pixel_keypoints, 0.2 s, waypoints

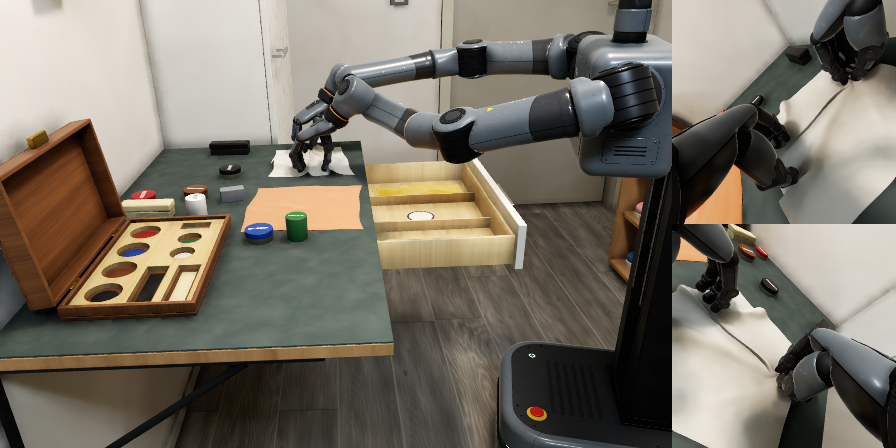R -79 -219 1648, 0 91 41, -98 7 -17, 0, tips 16 43 121, 24 58 124, 6 56 124, -13 52 121. L -60 -153 1500, -2 91 41, 99 9 -14, 40, tips 16 -17 124, 26 -74 124, 6 -74 125, -15 -74 121. Base. Camera 1296, -4 -91 -41

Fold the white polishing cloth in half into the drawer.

R471323501475385501468386501t503519491i499486495m500494497r500501500 L474346501481414502466413500t500494500i500503500m500505500r500503500
